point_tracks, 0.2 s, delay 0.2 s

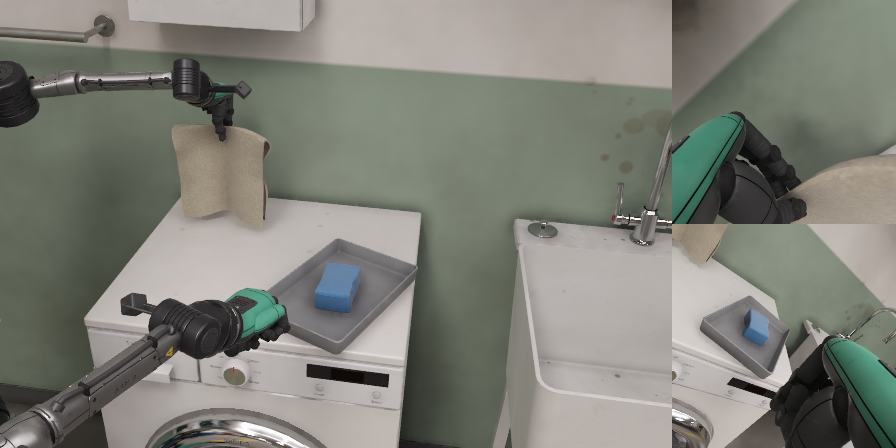R -115 171 987, 14 66 73, 42 -71 56, 0, tips 21 44 80, 18 45 124, 6 44 74, -10 40 66, -23 39 60. L -237 -210 1480, 3 67 74, -18 73 -66, 3, tips 14 -19 124, 20 -38 120, 5 -36 118, -10 -43 56, -22 -42 51. Camera 788, 3 -87 -49
0: (235.0, 292.3, 0.899)
1: (251.8, 347.2, 0.982)
2: (258.5, 336.0, 0.993)
3: (0.021, 0.044, 0.080)
4: (0.018, 0.045, 0.124)
5: (0.006, 0.044, 0.074)
6: (-0.010, 0.040, 0.066)
7: (-0.023, 0.039, 0.060)
10: (216.3, 79.6, 1.392)
11: (223.6, 129.1, 1.473)
12: (226.6, 122.4, 1.488)
13: (0.014, -0.019, 0.124)
14: (0.020, -0.038, 0.120)
15: (0.005, -0.036, 0.118)
16: (-0.010, -0.043, 0.056)
17: (-0.022, -0.042, 0.051)

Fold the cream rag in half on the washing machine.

0: (235.0, 292.4, 0.899)
1: (251.8, 347.3, 0.981)
2: (258.6, 336.1, 0.993)
4: (0.017, 0.047, 0.124)
5: (0.006, 0.044, 0.075)
7: (-0.022, 0.039, 0.060)
10: (206.8, 106.1, 1.358)
11: (215.8, 152.8, 1.445)
12: (218.3, 146.2, 1.457)
13: (0.018, -0.053, 0.113)
14: (0.017, -0.029, 0.115)
15: (0.004, -0.032, 0.116)
17: (-0.021, -0.042, 0.051)
